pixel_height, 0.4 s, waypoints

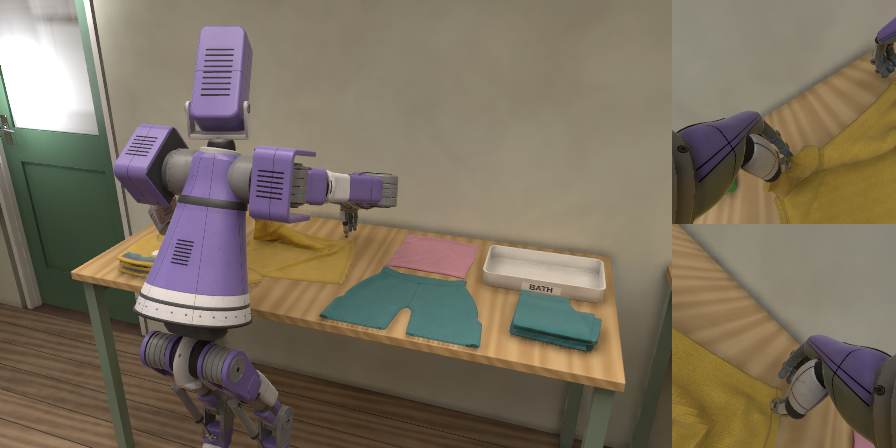R 27 829 1867, 1 100 2, 9 -2 100, 31, tips 15 24 124, 21 70 125, 4 70 125, -12 70 122. L -250 771 1866, 0 100 0, -23 0 -97, 0, tips 16 -48 121, 23 -58 126, 3 -53 125, -12 -49 122. Base. Camera 879, -1 39 92, 100 1 0

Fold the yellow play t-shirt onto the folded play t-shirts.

R343234033501493500499t500498500i500499500m500500500r500500500 L267216108t505467479i497528486m502511494r500499500 B500500500
